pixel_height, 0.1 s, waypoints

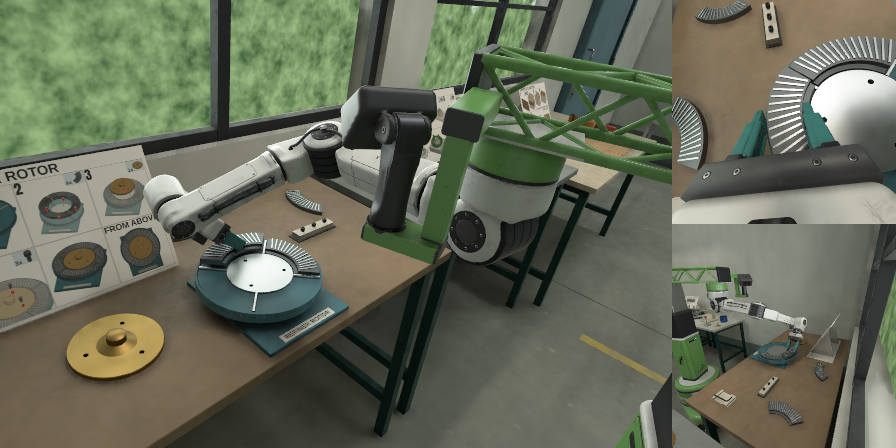R -176 613 964, 50 69 53, 73 0 -68, 51. Base. Camera 700, 6 49 87, 99 -13 0

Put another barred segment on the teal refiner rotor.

R231239083500500500487 B500501500
